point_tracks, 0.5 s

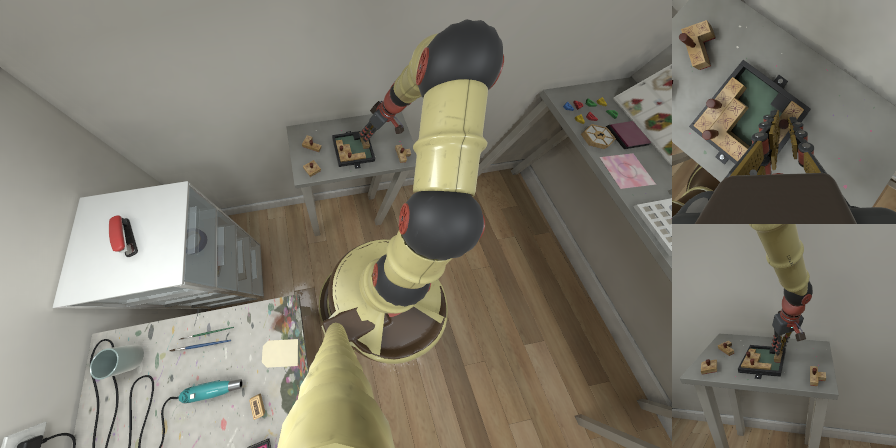R 131 -387 965, -29 10 95, 65 -71 27, 14. Camera 818, 0 -36 -93
0: (378.6, 118.1, 0.851)
1: (362.9, 135.7, 0.960)
2: (367.7, 130.9, 0.970)

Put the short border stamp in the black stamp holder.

0: (378.7, 118.1, 0.851)
1: (361.9, 136.7, 0.958)
2: (368.9, 129.8, 0.972)
